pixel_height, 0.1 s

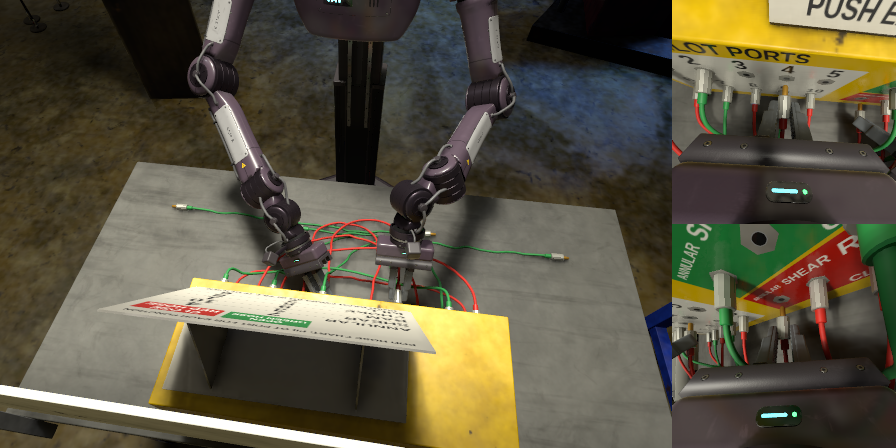R -41 892 381, 43 61 -66, -76 64 10, 16. L 119 816 354, -8 82 -56, -99 0 14, 16. Base. Camera 956, -1 84 54, 100 1 0

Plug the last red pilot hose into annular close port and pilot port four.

R322301065500500500484 L397298141500500500484 B500500500
